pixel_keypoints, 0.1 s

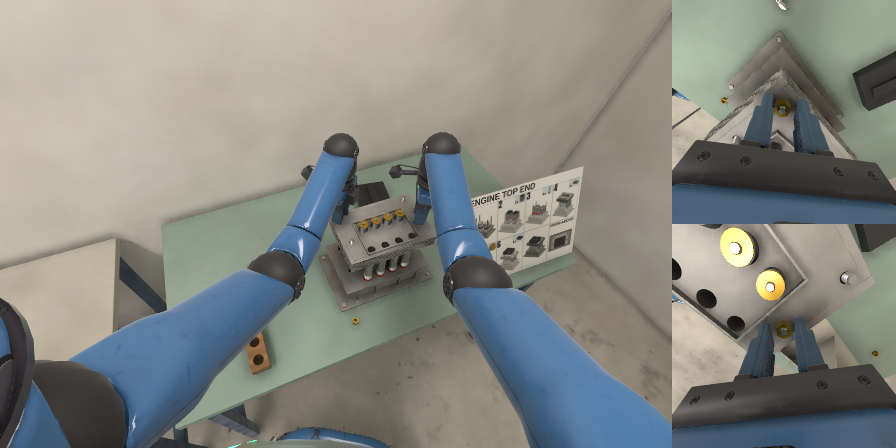R 227 -24 871, -1 62 79, 16 -78 61, 27. L 11 -25 880, 0 61 79, 50 -68 53, 27. Base. Camera 924, 0 -62 -79

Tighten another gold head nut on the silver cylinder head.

R592438500586494500578476499 L504439499503476501502495497 B500500500
